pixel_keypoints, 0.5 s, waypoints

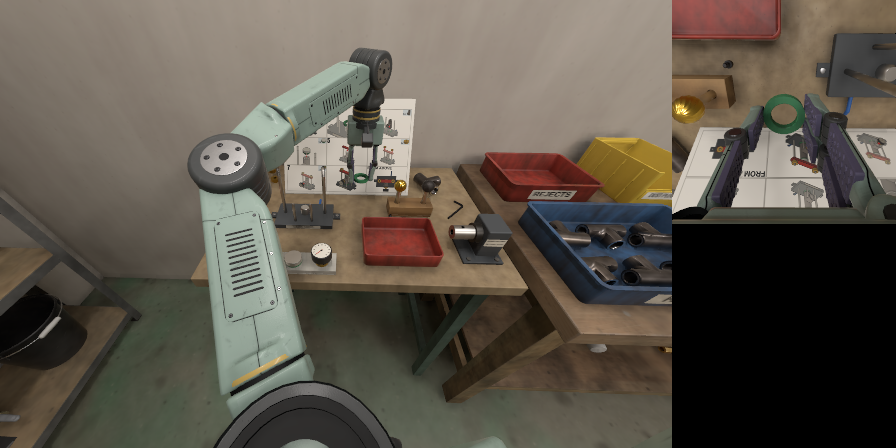R 70 -140 652, 0 73 68, -100 -2 2, 40. Base. Head -17 43. Camera 482, 0 -73 -68

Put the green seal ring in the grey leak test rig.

R506315401515392414495391415 E499500
